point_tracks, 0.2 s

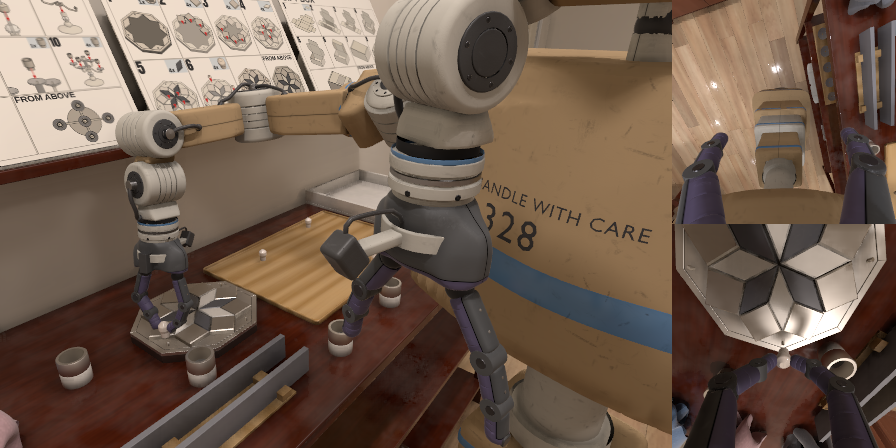R -284 163 732, -5 96 27, 95 13 -27, 12, tips 0 -15 146, 0 14 146. L 63 114 354, -1 92 40, -64 -31 70, 126, tips 0 75 146, 0 -74 147. Base. Camera 1276, 1 -92 -40
0: (159.1, 253.0, 0.700)
1: (155.0, 319.6, 0.737)
2: (171.7, 323.2, 0.728)
3: (0.000, -0.015, 0.146)
4: (0.000, 0.014, 0.146)
10: (427.8, 228.4, 0.306)
11: (352.5, 322.4, 0.405)
12: (495.7, 422.7, 0.303)
13: (0.000, 0.075, 0.146)
14: (0.000, -0.074, 0.147)
base: (0.000, 0.000, 0.000)

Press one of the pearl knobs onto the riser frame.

0: (159.9, 257.2, 0.703)
1: (158.6, 323.8, 0.739)
2: (168.9, 326.2, 0.733)
3: (0.000, -0.009, 0.144)
4: (0.000, 0.004, 0.143)
10: (427.5, 227.5, 0.306)
11: (352.5, 321.9, 0.405)
12: (495.7, 421.7, 0.303)
base: (0.000, 0.000, 0.001)
